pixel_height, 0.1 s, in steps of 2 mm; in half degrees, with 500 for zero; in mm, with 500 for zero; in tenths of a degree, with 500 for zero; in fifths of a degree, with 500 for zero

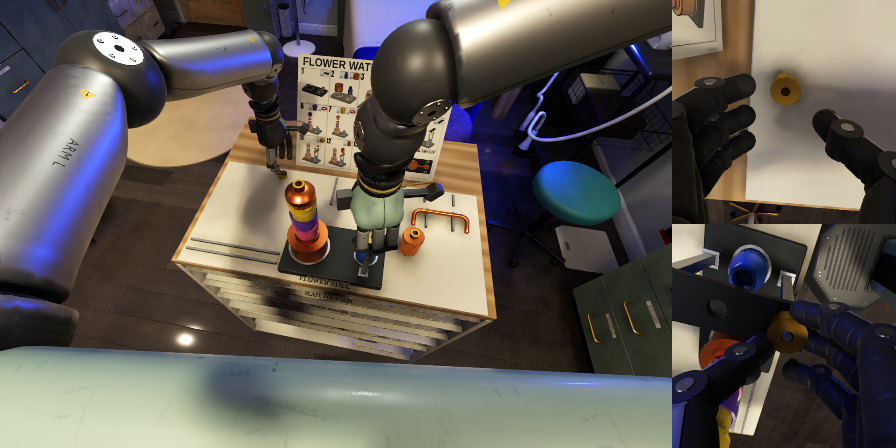R 58 436 249, 0 100 0, 16 0 -99, 17, tips 0 -15 143, 23 13 145, 0 19 147, -23 5 142. L -161 581 574, 0 100 0, -12 0 -99, 40, tips 0 30 145, 23 -28 147, 0 -28 146, -23 -28 147. Base. Head 3 58. Camera 1515, 0 85 53, 100 0 0

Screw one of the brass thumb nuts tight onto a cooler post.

R368234539500557500485t500513494i500492496m500485495r500503500 L278160467500500500501t500501500i500499500m500500500r500500500 B500500500
